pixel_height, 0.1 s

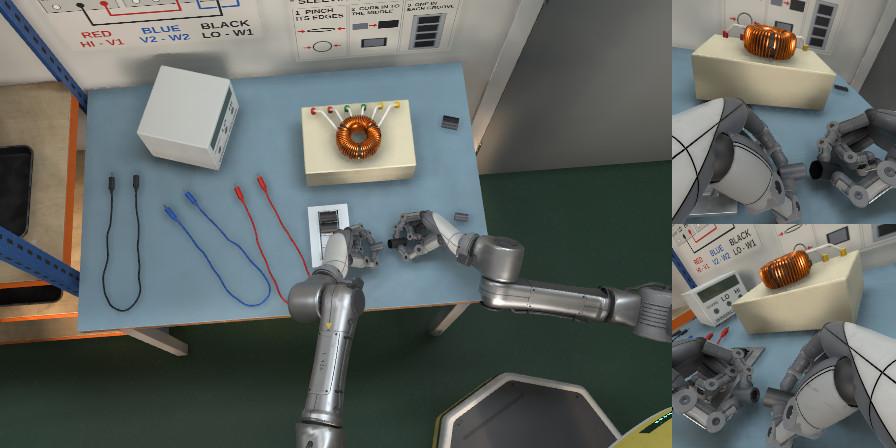R 106 1363 385, -80 56 -20, -24 0 97, 5, tips 17 35 122, 18 66 124, 7 47 78, -11 43 70. L 55 1362 373, 69 71 17, 24 1 -97, 4, tips 17 -37 122, 19 -65 123, 7 -48 68, -11 -47 60. Base. Camera 1382, -2 95 30, 100 2 0

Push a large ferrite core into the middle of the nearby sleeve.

R396242019500500500498t500502500i500498500m500500500r500500499 L373247019500500500496t499493498i501507498m500500500r500500500 B500500500
